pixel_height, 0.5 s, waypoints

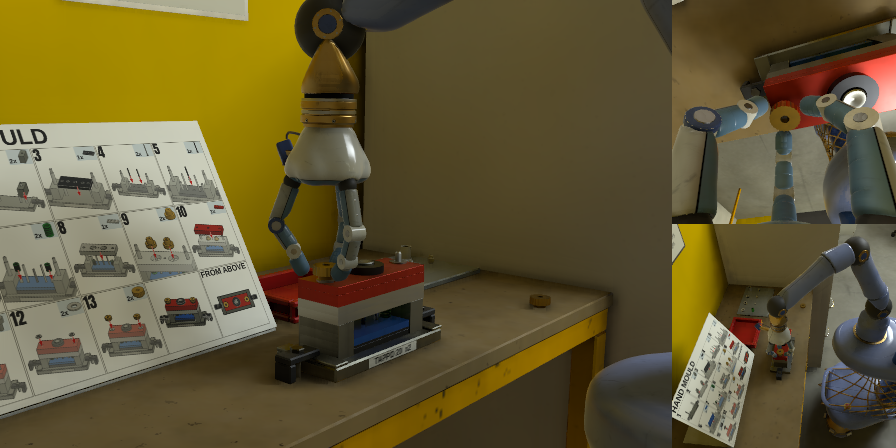R -9 177 812, -1 100 0, 100 1 6, 35, tips 0 -26 147, 22 13 147, -22 12 147. Base. Camera 295, 0 16 99, 100 -1 0

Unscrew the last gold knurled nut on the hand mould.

R326262119500492500477t500506500i495497500m505497500
